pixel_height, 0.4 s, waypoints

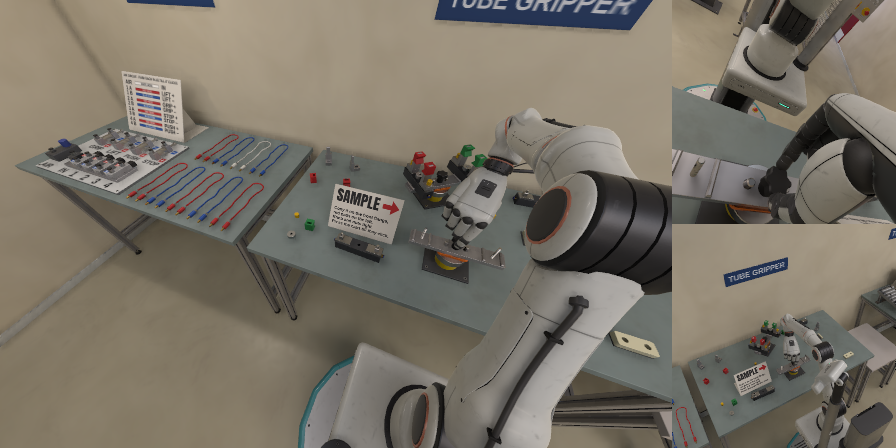R 361 513 389, 0 100 -1, -64 -1 -77, 16, tips 14 39 176, 22 90 178, 9 64 89, -14 61 79, -31 60 72. Base. Camera 643, 0 76 65, 100 0 0

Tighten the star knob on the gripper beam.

R460238127501505500486t504508498i501492498m500500500r500500500l500500500 B500500500
